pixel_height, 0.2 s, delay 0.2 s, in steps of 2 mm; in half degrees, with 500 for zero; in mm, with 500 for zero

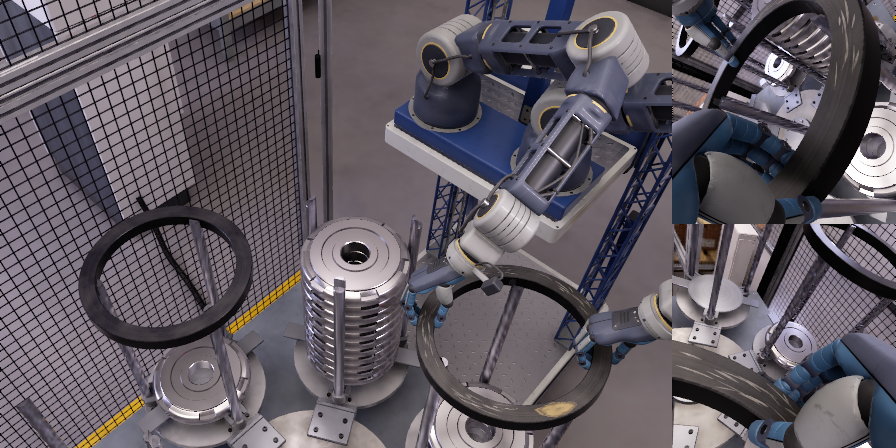R 147 891 578, 0 93 -37, -97 9 21, 21, tips 11 23 104, 13 57 105, 2 57 105, -12 55 102. L 406 868 502, 5 99 -12, 96 -9 -28, 22, tips 12 -22 104, 18 -56 104, 4 -56 105, -11 -59 102. Camera 1940, 0 75 66, 100 0 0

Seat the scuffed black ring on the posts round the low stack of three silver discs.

R429323524505500506486t504539479i504475491m501488496r501494498 L602363527505500505485t505462481i499519493m500511496r501509497
